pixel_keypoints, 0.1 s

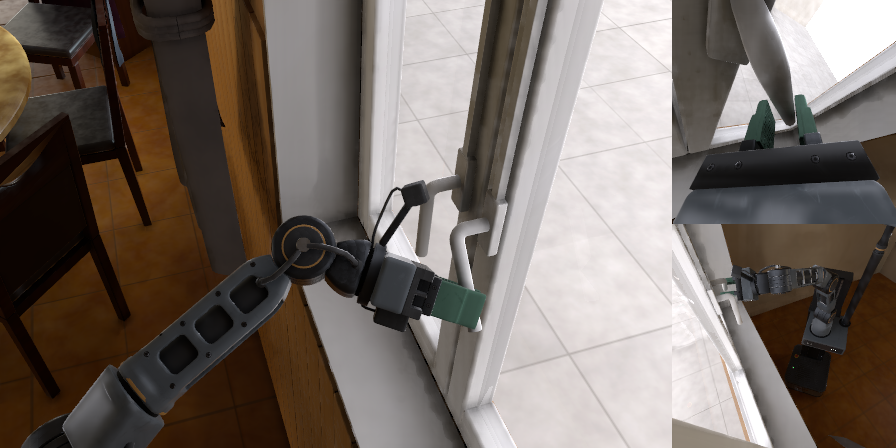R 143 90 770, 95 32 -3, -4 2 -100, 28. Camera 2163, -1 -71 -70

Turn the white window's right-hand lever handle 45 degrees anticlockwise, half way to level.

R500577500599622519607638479
